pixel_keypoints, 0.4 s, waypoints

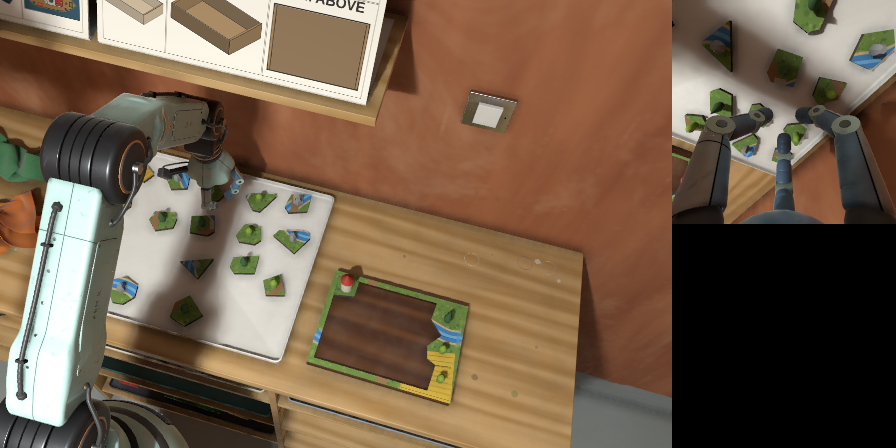R -255 -61 1298, -4 52 85, 20 -83 52, 30, tips 0 -23 147, 21 12 146, -20 12 146. Base. Camera 1200, 4 -52 -85

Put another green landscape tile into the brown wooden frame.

R316357530322424527335395528i500500500m500500500 B500500500
